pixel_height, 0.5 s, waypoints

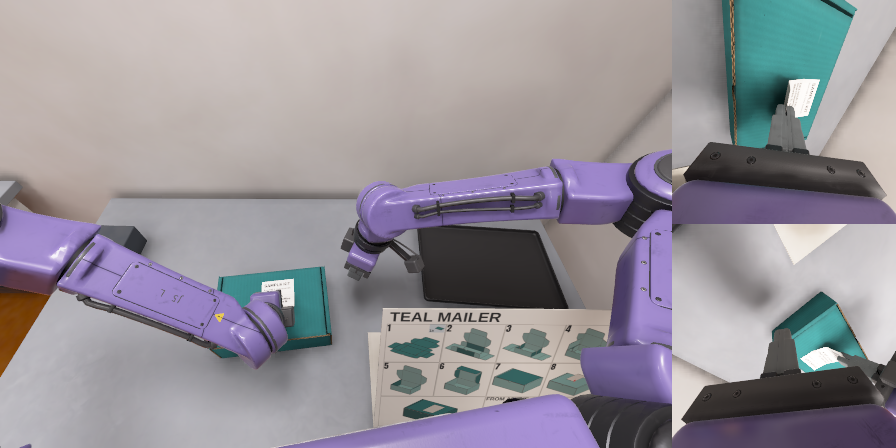R 42 566 298, -17 98 -2, -39 -9 -92, 0. L -127 613 233, -6 87 49, -10 -50 86, 0. Base. Head -9 53. Camera 740, 0 80 60, 100 0 0

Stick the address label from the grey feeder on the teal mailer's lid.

R354272173500500500501 L276313114500500500499 B500500500
